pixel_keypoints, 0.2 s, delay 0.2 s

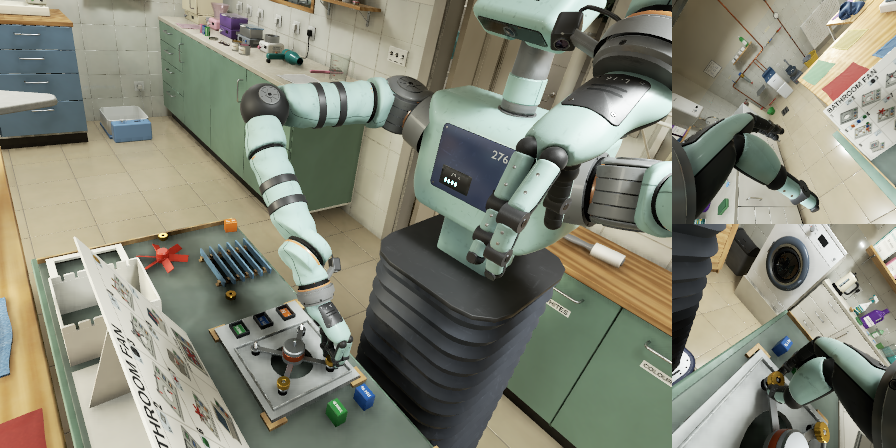R -9 242 793, -15 85 51, 62 48 -62, 7, tips 14 26 104, 13 54 106, 6 37 55. L 132 7 308, -14 85 50, 75 -24 62, 81, tips 13 10 103, 18 -89 104, 3 -90 105. Base. Camera 1512, 14 -85 -51

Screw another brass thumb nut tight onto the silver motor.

R503622503492690502495703503t501519493i504477490m500501498 L758248501 B500500500
